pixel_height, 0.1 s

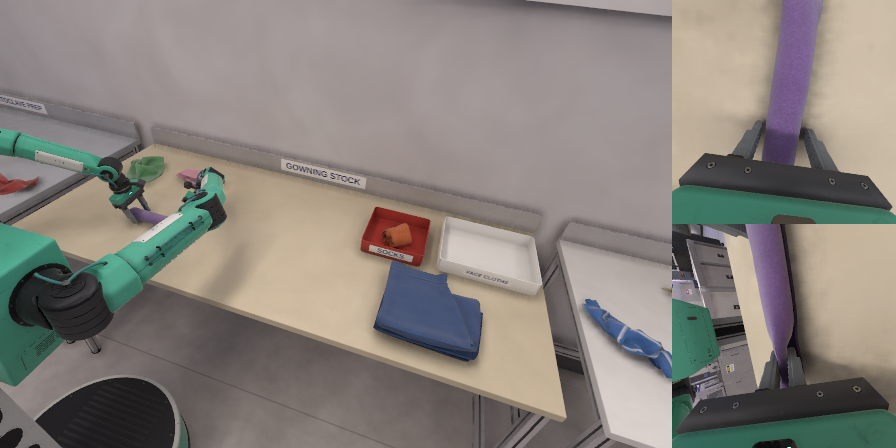R -520 874 1047, -44 59 -68, 18 79 58, 11. L -700 878 1099, 23 97 5, -32 12 -94, 61. Base. Camera 901, 4 62 78, 100 -7 0

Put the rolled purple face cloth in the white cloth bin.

R182224026499500500496 L140214021 B500500500
